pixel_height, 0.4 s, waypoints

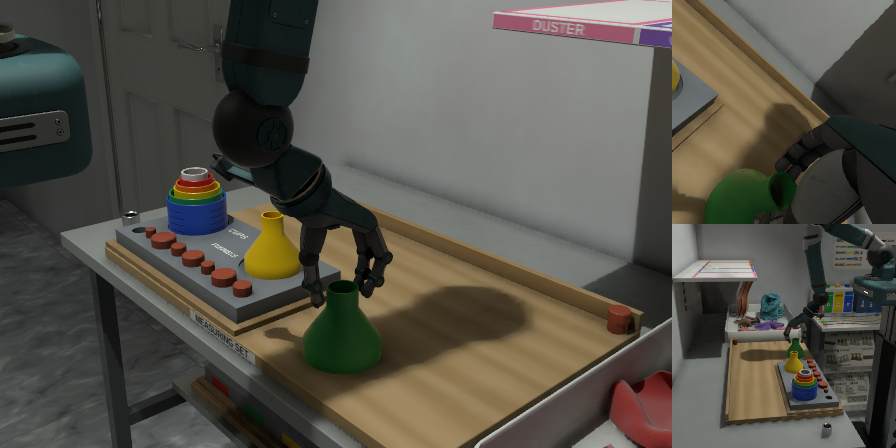R 7 375 750, 0 100 0, 82 0 57, 44, tips 15 17 124, 21 76 125, 4 77 125. Base. Camera 477, 0 37 93, 100 -1 0

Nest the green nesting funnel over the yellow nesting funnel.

R339288102500500500487t500506500i500493500m500492500 B501500500
